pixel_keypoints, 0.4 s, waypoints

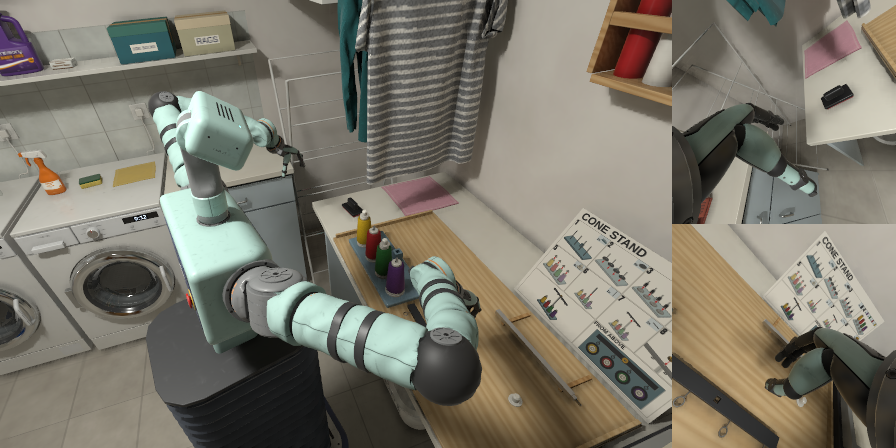R 295 225 872, 5 80 60, 96 -20 18, 26, tips 13 20 104, 19 58 106, 5 59 105. L -156 -198 1330, 6 80 60, -63 49 -60, 81, tips 13 10 103, 18 -89 104, 3 -90 105. Base. Camera 861, -6 -80 -60

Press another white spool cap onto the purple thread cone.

R688673417665726423682716425t499500500i500500500m500500500 L452372500t500500500 B500500500
